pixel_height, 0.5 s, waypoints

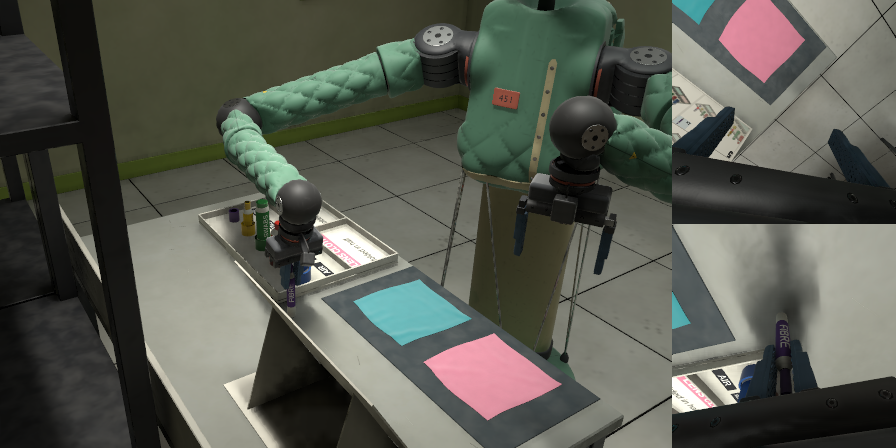R -89 772 1202, -11 98 18, -84 1 -54, 17. L 349 523 892, 0 100 0, 89 0 -46, 110. Base. Camera 871, 0 47 88, 100 -1 0

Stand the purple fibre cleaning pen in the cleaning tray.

R289254163500500500498 L557254348500500500500 B500500500
